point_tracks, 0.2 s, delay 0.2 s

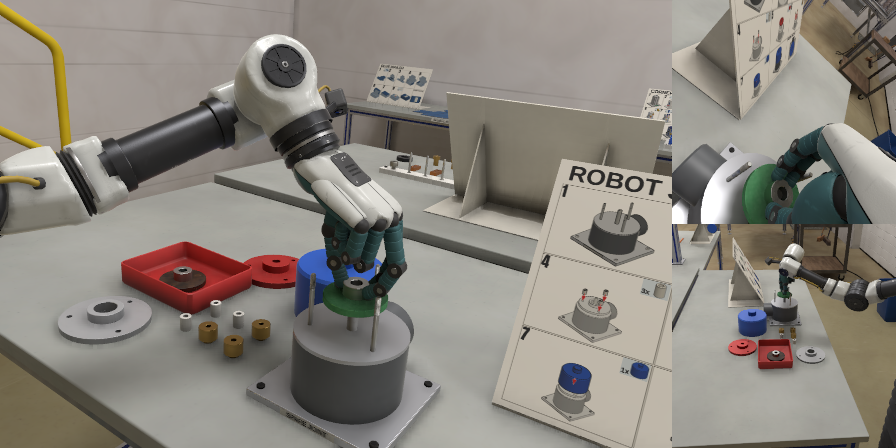R 23 59 573, -8 94 33, 88 22 -42, 19, tips 14 29 124, 23 62 124, 6 64 125, -10 43 56, -22 42 51. Base. Camera 387, 8 -94 -33
0: (367.6, 168.8, 0.533)
1: (340.6, 274.1, 0.581)
2: (373.6, 283.8, 0.565)
3: (0.014, 0.029, 0.124)
4: (0.023, 0.062, 0.124)
5: (0.006, 0.064, 0.125)
6: (-0.010, 0.043, 0.056)
7: (-0.022, 0.042, 0.051)
base: (0.000, 0.000, 0.000)

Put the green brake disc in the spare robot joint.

0: (366.4, 176.9, 0.535)
1: (345.6, 283.1, 0.580)
2: (366.2, 289.2, 0.569)
3: (0.014, 0.042, 0.120)
4: (0.023, 0.060, 0.124)
5: (0.006, 0.056, 0.121)
7: (-0.021, 0.042, 0.050)
